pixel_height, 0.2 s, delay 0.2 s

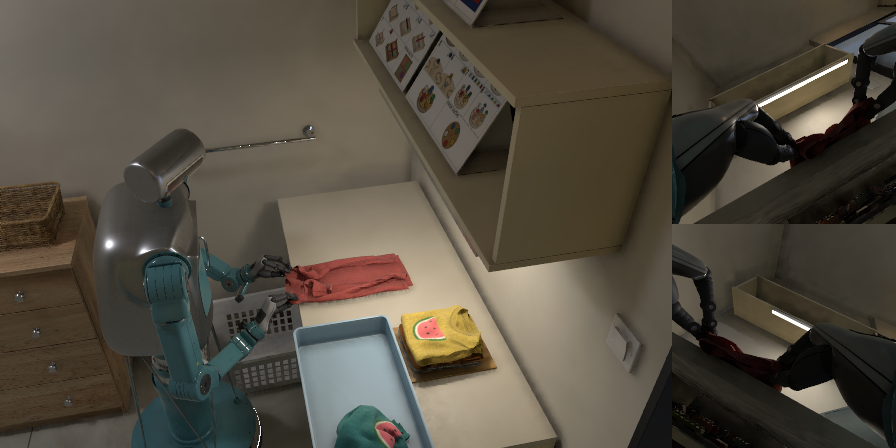R -180 1358 1424, 83 12 55, 11 -99 5, 1, tips 15 37 126, 22 52 126, 3 53 127. L -207 1356 1559, 97 12 -19, -12 99 1, 0, tips 15 -38 126, 22 -51 126, 4 -51 126. Base. Camera 1378, -2 60 80, 100 3 0

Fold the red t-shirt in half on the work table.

R295289056497500519499t501521492i497486494m501492496 L289260059497500518500t501479492i498513495m501507497
